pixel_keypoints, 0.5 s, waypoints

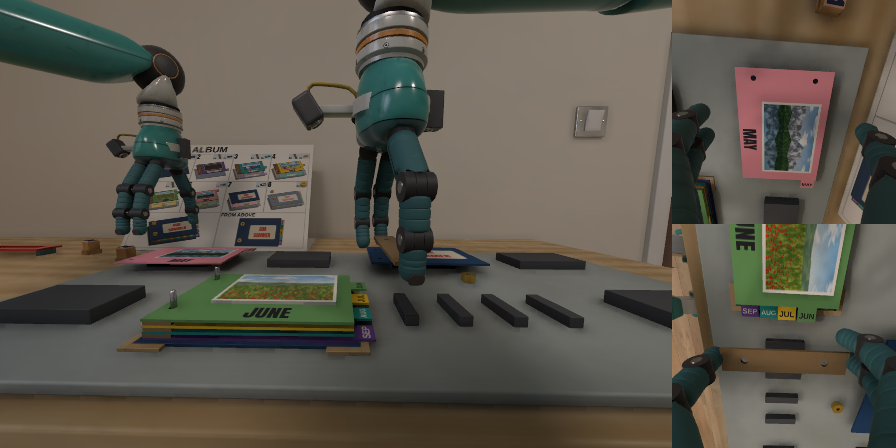R 47 18 222, 0 99 12, -8 -11 99, 101, tips 0 -61 145, 12 53 147, -12 61 146. L -284 -7 405, -1 100 10, 1 -10 100, 126, tips 0 73 145, 12 -71 147, -12 -71 147. Base. Head 1 6. Camera 118, 0 -99 -10

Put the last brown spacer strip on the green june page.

R386327515366549563409513488t500505502i500500500m500491501 L327384500356488495296499507t500500500i500500500m500500500 B500500500 E501500
